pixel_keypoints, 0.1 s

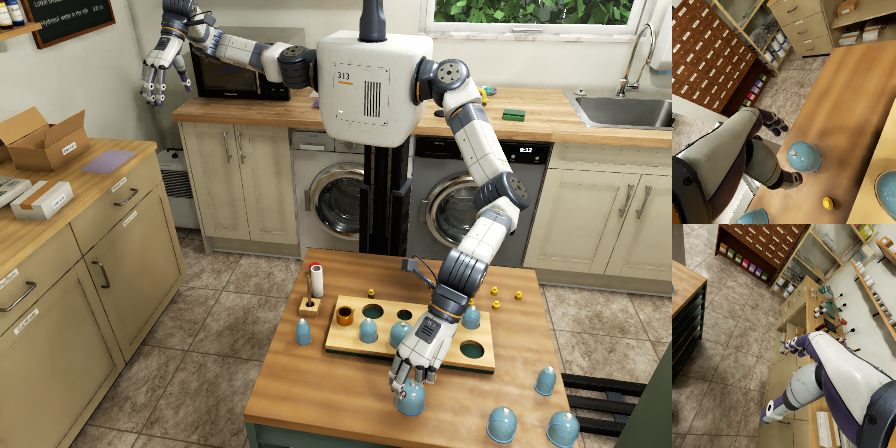R -419 -335 1214, 2 83 55, -42 51 -75, 96, tips 15 -12 123, 21 106 124, 4 106 125, -13 107 122, -28 104 102. L 145 285 887, 3 83 55, 70 -41 59, 69, tips 15 -5 125, 24 -88 126, 6 -89 126, -10 -40 66, -21 -39 59. Base. Camera 818, -2 -83 -55

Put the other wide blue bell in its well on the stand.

R328233500t500500500 L579664509588711507562751511t500500500i500500500m500500500r500499499l500500500 B500500500
